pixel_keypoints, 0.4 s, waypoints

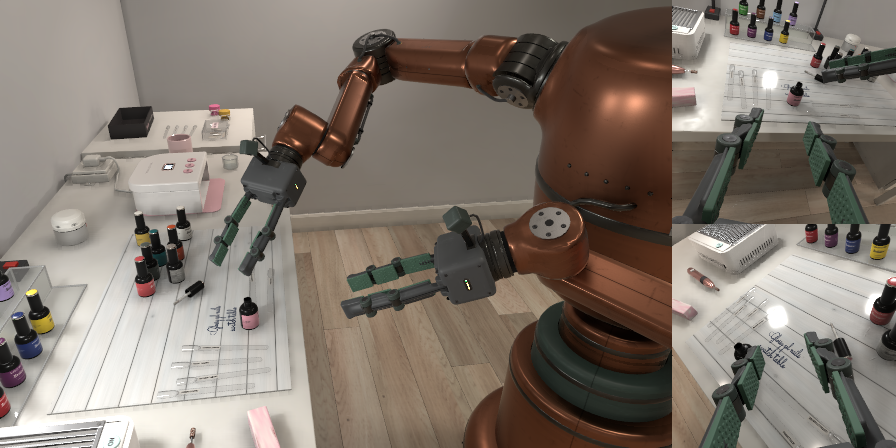R -169 55 841, -39 86 -33, -87 -23 43, 50. L 35 98 718, -90 30 32, 16 -47 87, 50. Camera 532, 0 -88 -48

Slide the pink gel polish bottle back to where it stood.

R445459463433565480402550478 L627545464546568468543612465
